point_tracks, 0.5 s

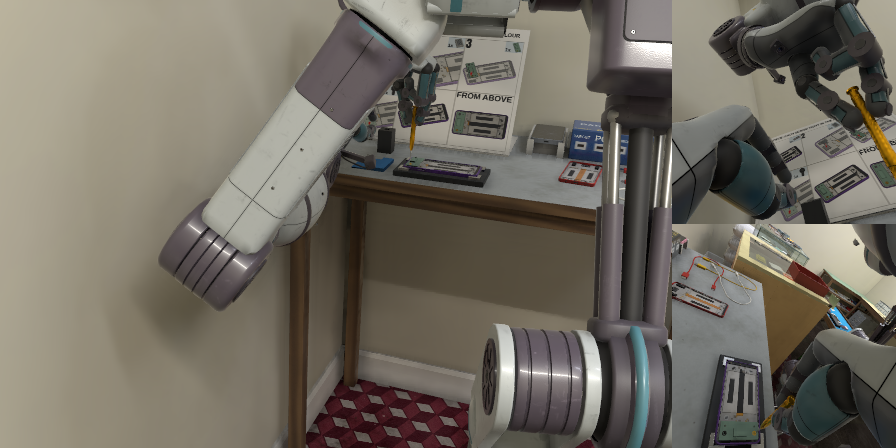R 156 -217 1416, 2 95 31, 71 21 -67, 0, tips 22 46 153, 25 69 155, 9 56 79. L 72 -217 1520, 43 5 90, 1 100 -6, 0, tips 22 -45 154, 25 -71 155, 9 -55 93. Base. Camera 1254, 3 -93 -37
0: (413.9, 52.7, 1.379)
1: (409.1, 113.8, 1.423)
2: (417.0, 114.8, 1.409)
3: (0.022, 0.046, 0.153)
4: (0.025, 0.069, 0.155)
5: (0.009, 0.056, 0.079)
10: (345.5, 110.8, 1.412)
11: (368.9, 126.1, 1.519)
12: (368.7, 116.8, 1.520)
13: (0.022, -0.045, 0.154)
14: (0.025, -0.071, 0.155)
15: (0.009, -0.055, 0.093)
base: (0.000, 0.000, 0.000)

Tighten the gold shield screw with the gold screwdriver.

0: (413.3, 53.0, 1.369)
1: (408.6, 114.4, 1.415)
2: (418.5, 113.7, 1.416)
3: (0.025, 0.064, 0.147)
4: (0.027, 0.052, 0.149)
10: (345.6, 110.5, 1.411)
11: (369.0, 125.9, 1.519)
12: (368.9, 116.4, 1.520)
14: (0.024, -0.071, 0.156)
